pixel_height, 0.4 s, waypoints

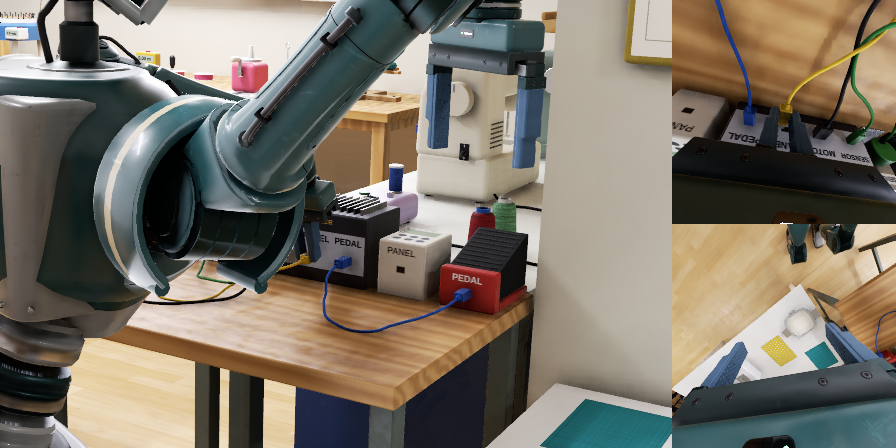R 143 168 1066, 0 100 0, -58 0 81, 110. L -29 440 1681, 17 94 30, -87 0 49, 15. Base. Camera 501, 1 23 97, 100 -3 0

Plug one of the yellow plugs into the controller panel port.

R478144333 L306254055500500500485 B500500500
